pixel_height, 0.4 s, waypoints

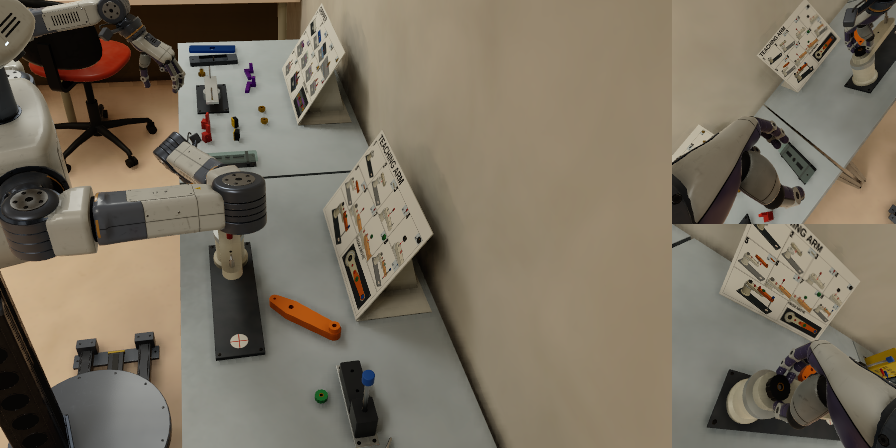R -209 970 1126, 0 100 0, 100 0 -7, 30, tips 9 23 123, 24 70 125, 5 66 124, -11 43 56, -22 42 51. L -429 813 1489, 0 100 0, -99 0 15, 65, tips 15 -7 125, 24 -87 126, 7 -87 126, -10 -41 66, -22 -39 60. Base. Camera 1119, 4 65 76, 100 -6 0

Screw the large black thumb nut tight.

R227218149500500500514t506495501i500506500m501509501r500498508l501497506 L161084305500500500499t500500500i500500500m500499500r500500500l500500500 B500500500
